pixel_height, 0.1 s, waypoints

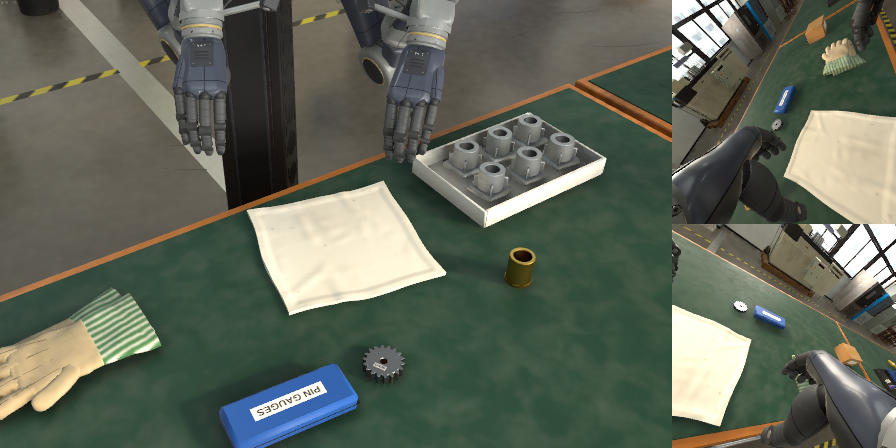R -182 601 974, -1 100 0, 6 0 -100, 78, tips 15 0 124, 21 93 126, 4 94 125, -12 94 122, -28 95 107. L 101 609 969, 0 100 0, 31 0 95, 79, tips 15 0 124, 21 -93 126, 4 -94 125, -12 -95 122, -28 -95 107. Camera 797, 0 63 78, 100 0 0

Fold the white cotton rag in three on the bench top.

R266134171500443501465t500519500i500481500m500480500r500480500l500482503 L411160162499532500464t500481500i500519500m500520500r500520500l501518503
